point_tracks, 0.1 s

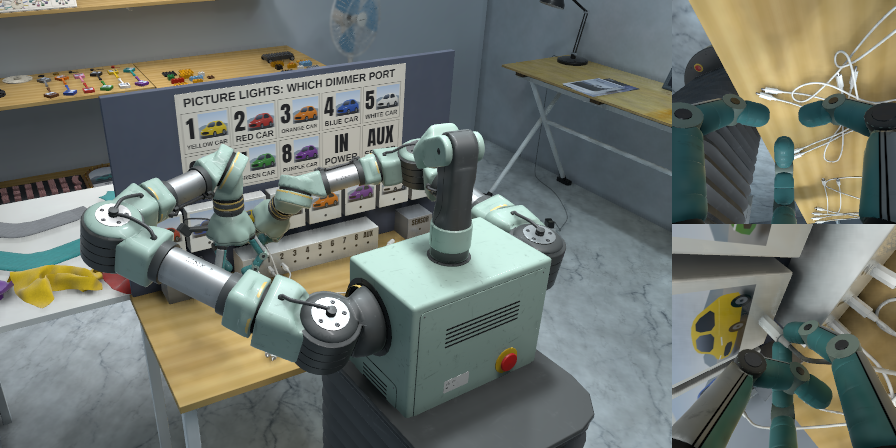R -198 33 1642, -47 44 77, 22 90 -38, 15, tips 0 28 101, 11 2 147, -6 2 146. L -207 106 1372, 0 88 47, -65 -36 67, 28, tips 0 22 132, 19 -11 133, -19 -11 132. Base. Camera 924, 0 -88 -47
0: (273.4, 214.5, 1.549)
1: (252.7, 230.0, 1.648)
2: (255.2, 242.8, 1.635)
3: (0.000, 0.028, 0.101)
4: (0.011, 0.002, 0.147)
5: (-0.006, 0.002, 0.146)
10: (229.2, 222.8, 1.316)
11: (227.2, 270.0, 1.388)
12: (240.0, 279.5, 1.356)
13: (0.000, 0.022, 0.132)
14: (0.019, -0.011, 0.133)
15: (-0.019, -0.011, 0.132)
base: (0.000, 0.000, 0.000)

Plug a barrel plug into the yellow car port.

0: (272.2, 213.8, 1.553)
1: (251.7, 229.7, 1.651)
2: (253.9, 241.0, 1.640)
4: (0.000, -0.006, 0.141)
5: (0.004, -0.005, 0.139)
10: (229.3, 222.7, 1.316)
11: (227.2, 269.9, 1.388)
12: (240.1, 279.5, 1.356)
